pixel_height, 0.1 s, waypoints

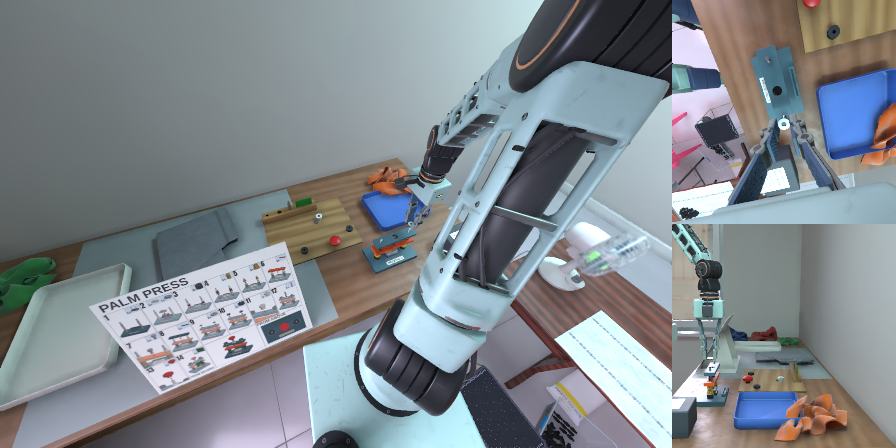R 248 557 466, 0 100 0, -39 0 92, 19. Base. Camera 736, 0 78 63, 100 0 0

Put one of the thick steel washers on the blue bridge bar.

R410223158500501499481 B500500500
